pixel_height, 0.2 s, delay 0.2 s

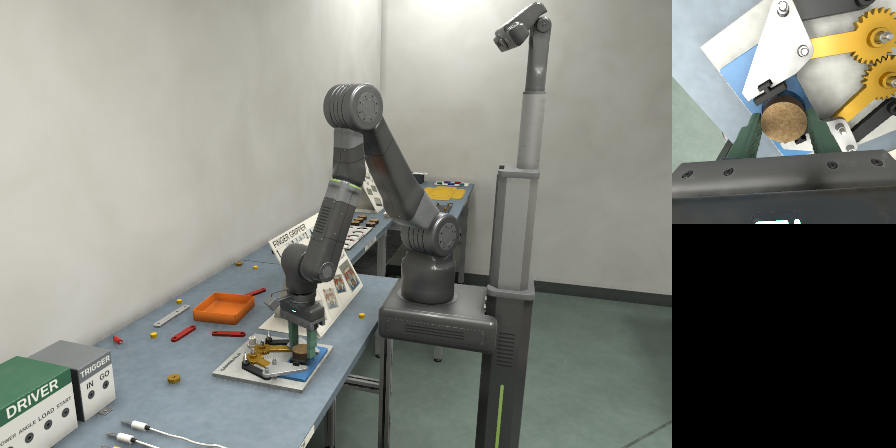R -80 594 1130, 0 100 0, -73 0 69, 49. Base. Camera 644, 0 24 97, 100 0 0

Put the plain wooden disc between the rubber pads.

R302354035500500500515 B500500500
